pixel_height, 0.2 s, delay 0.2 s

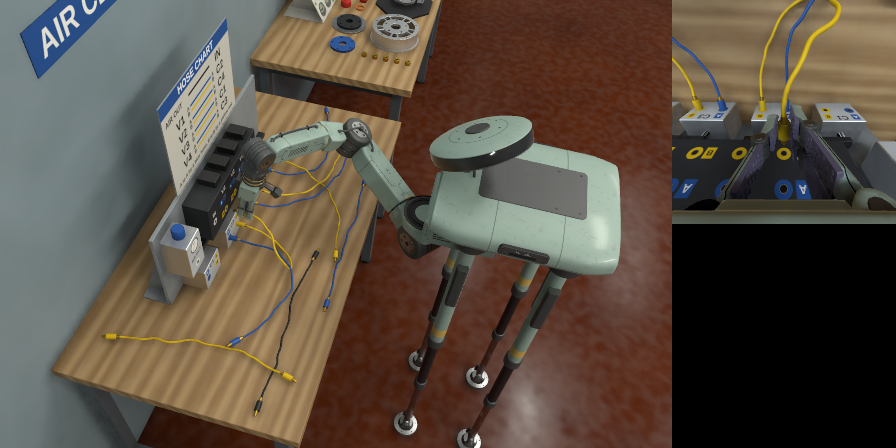R -203 1344 1174, -20 98 6, -26 0 -96, 15. Base. Camera 1528, 3 76 64, 100 -4 0

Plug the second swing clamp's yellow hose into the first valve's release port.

R241208184500500500485
